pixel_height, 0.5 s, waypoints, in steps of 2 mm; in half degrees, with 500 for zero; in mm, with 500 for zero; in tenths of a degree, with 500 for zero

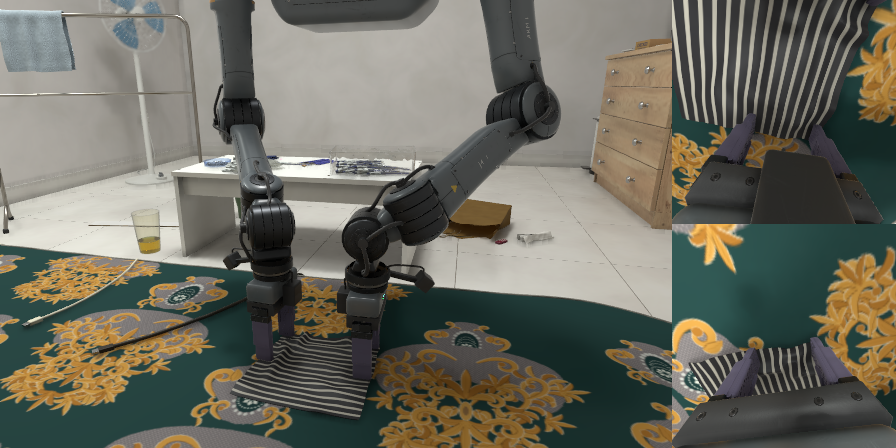R -109 423 707, 0 100 0, 34 0 94, 72. L 45 423 659, 0 100 0, 22 0 97, 78. Base. Camera 584, 0 29 96, 100 1 0

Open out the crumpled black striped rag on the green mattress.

R272339078500494500505 L371355079500506499503 B500501500
